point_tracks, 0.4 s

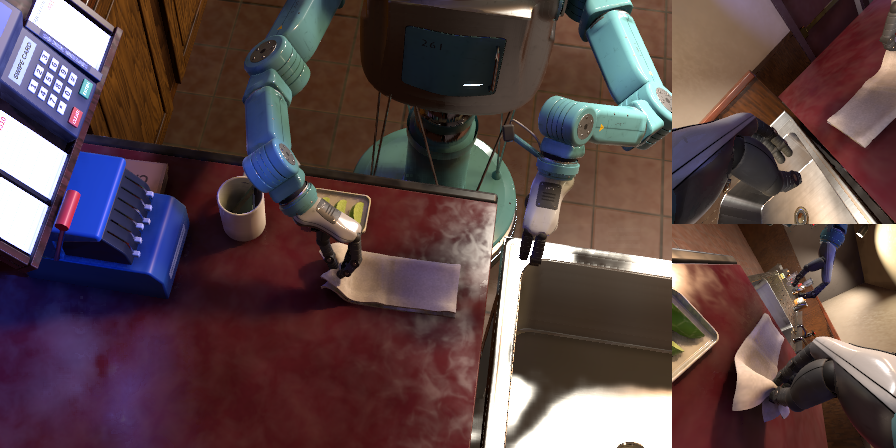R 7 71 1760, 4 79 61, 94 18 -28, 1, tips 15 36 125, 21 52 126, 5 51 126. L 316 34 1719, -2 58 82, 21 -80 57, 24, tips 15 -27 125, 21 -66 126, 4 -66 125. Camera 1612, 0 -51 -86
0: (336.8, 208.1, 1.686)
1: (333.6, 264.1, 1.763)
2: (345.2, 266.4, 1.757)
3: (0.015, 0.036, 0.125)
4: (0.021, 0.052, 0.126)
5: (0.005, 0.051, 0.126)
10: (541.2, 200.3, 1.621)
11: (529.6, 233.0, 1.732)
12: (526.8, 254.6, 1.707)
13: (0.015, -0.027, 0.125)
14: (0.021, -0.066, 0.126)
15: (0.004, -0.066, 0.125)

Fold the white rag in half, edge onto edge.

0: (371.0, 202.2, 1.663)
1: (365.4, 259.8, 1.738)
2: (376.8, 262.3, 1.733)
3: (0.020, 0.075, 0.105)
4: (0.018, 0.027, 0.113)
5: (0.005, 0.037, 0.118)
10: (541.2, 200.2, 1.621)
11: (529.7, 232.9, 1.732)
12: (526.8, 254.7, 1.707)
15: (0.004, -0.066, 0.126)
